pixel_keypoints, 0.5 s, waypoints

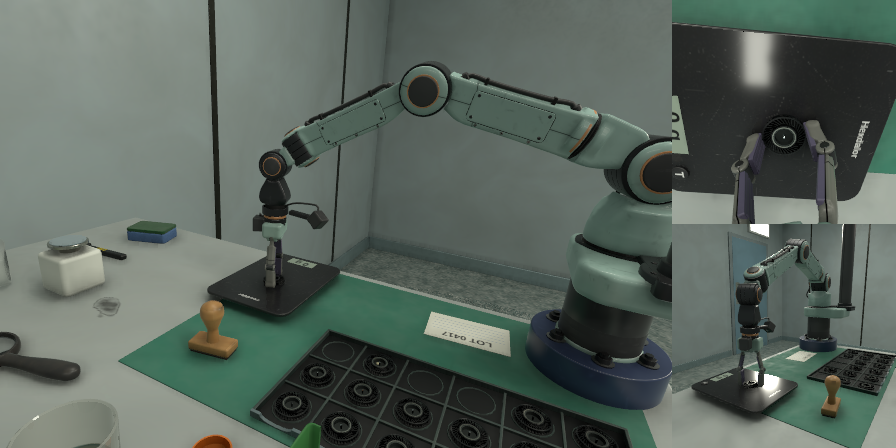R -114 91 704, -6 95 30, -11 29 -95, 38. Camera 338, 6 -95 -30

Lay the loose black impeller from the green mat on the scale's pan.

R439479500443560510432585490
